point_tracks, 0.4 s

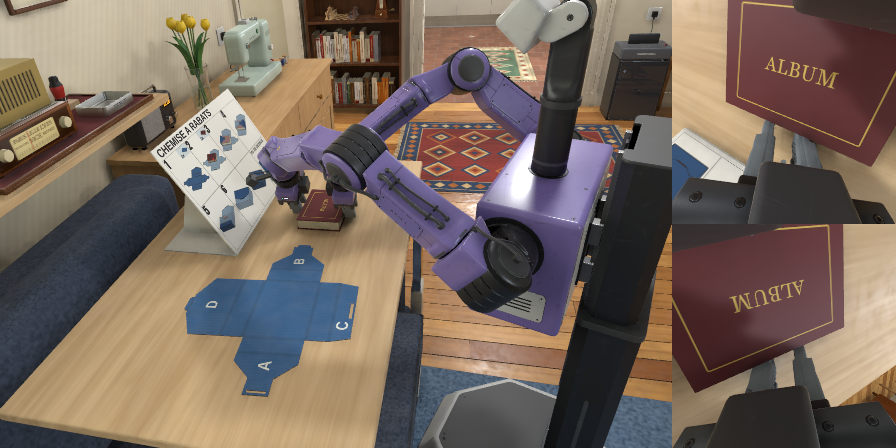R 38 -41 1283, 15 49 86, 15 -87 47, 22. L -97 -51 1310, 16 49 86, -15 87 -47, 22. Base. Camera 685, -7 -84 -54
0: (343.6, 180.9, 1.179)
1: (348.9, 214.2, 1.273)
2: (351.1, 200.1, 1.293)
10: (286.9, 177.6, 1.207)
11: (296.7, 210.4, 1.300)
12: (299.7, 196.7, 1.320)
base: (0.000, 0.000, 0.000)

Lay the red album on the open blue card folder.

0: (341.6, 170.7, 1.166)
1: (346.8, 204.9, 1.260)
2: (349.1, 190.8, 1.280)
10: (287.2, 168.0, 1.194)
11: (297.6, 201.9, 1.287)
12: (300.6, 188.3, 1.306)
